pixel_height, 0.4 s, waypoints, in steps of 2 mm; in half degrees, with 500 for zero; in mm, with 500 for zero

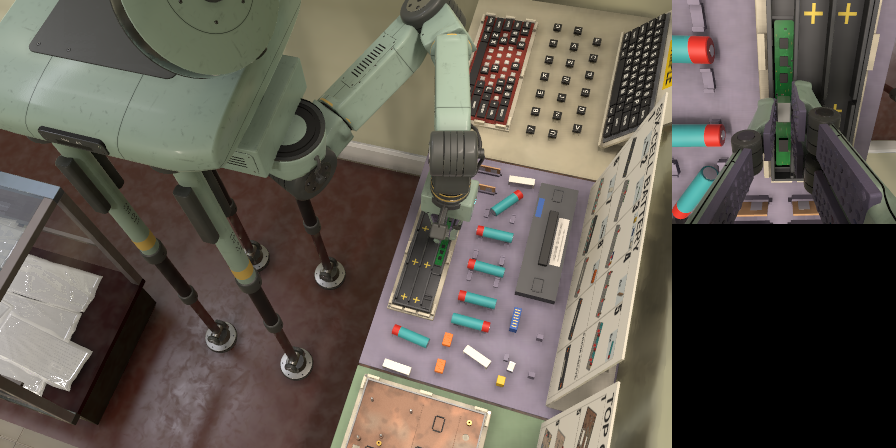R 59 1134 591, -2 100 0, -95 -2 32, 11. Camera 1991, -11 87 47, 99 12 0

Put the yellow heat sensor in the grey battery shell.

R446229429500500500513
